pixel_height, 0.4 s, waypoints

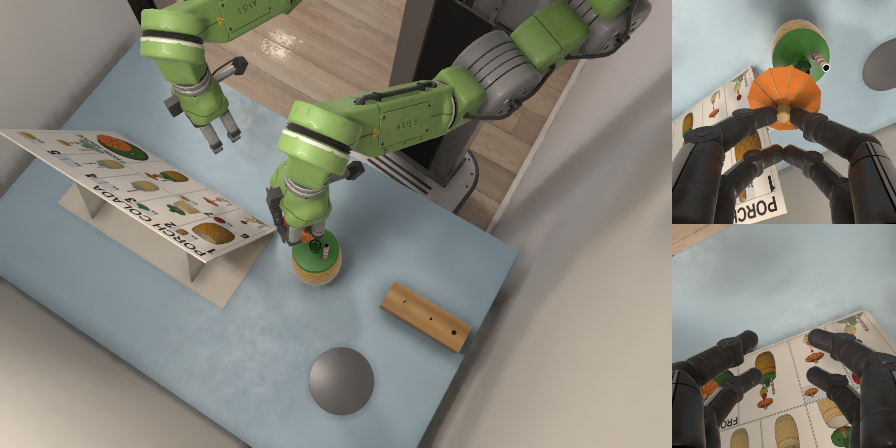R -203 841 435, 0 100 0, 60 -1 -80, 40, tips 18 -28 147, 18 28 147, -18 28 147, -18 -28 147. L -55 772 240, -18 98 -8, 40 0 -92, 7, tips 18 11 146, 18 -12 146, -18 -6 144, -18 6 144. Base. Camera 1040, 2 96 29, 100 -2 0

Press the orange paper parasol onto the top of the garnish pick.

R213127200500500500499t500500499i500500500m500500500r500500500 L295223268500500500493t500496498i500506498m500502498r500498499 B500500500
